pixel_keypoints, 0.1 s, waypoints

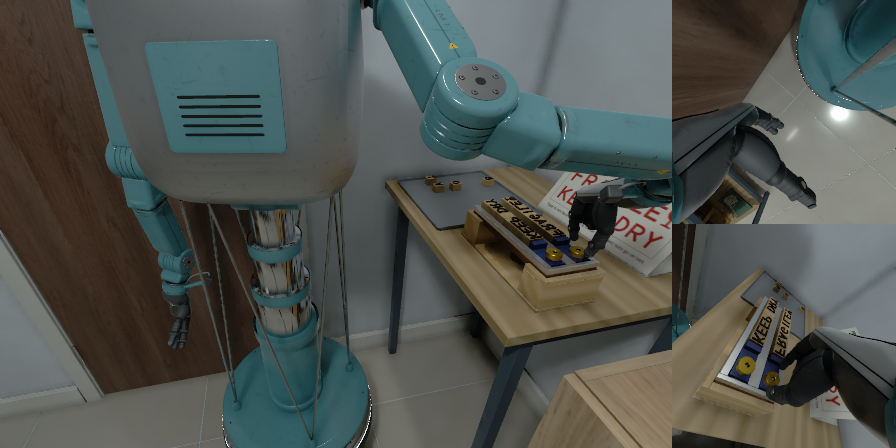R 425 30 603, 3 85 52, 5 -52 85, 18, tips 15 24 125, 15 70 126, 6 43 71. L -415 309 906, -2 92 -40, 23 -38 -90, 96, tips 15 12 123, 21 -106 124, 4 -106 125. Base. Camera 1268, -3 -85 -52

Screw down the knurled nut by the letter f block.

R770429501757533501731515500t500500500i500500500m500500503 L349607500336673500344678501t500500500 B500500500
